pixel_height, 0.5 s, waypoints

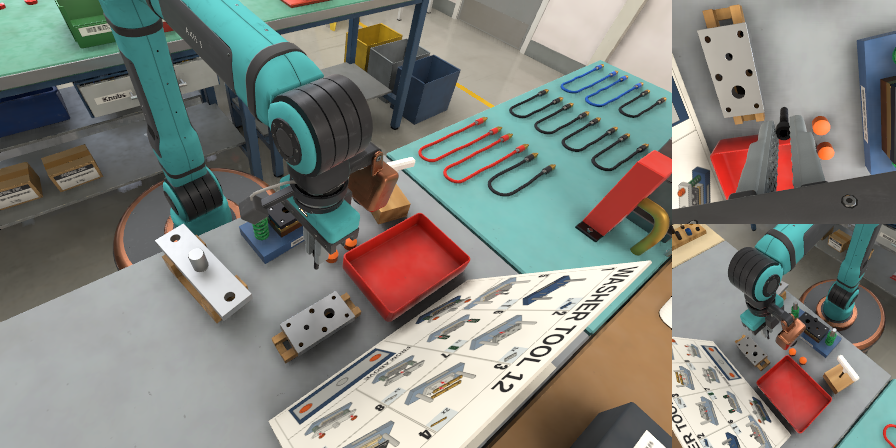R -3 441 307, 0 100 0, -64 0 77, 12. Camera 575, 5 77 63, 100 -6 0

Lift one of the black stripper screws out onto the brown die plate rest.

R326303116499500500490
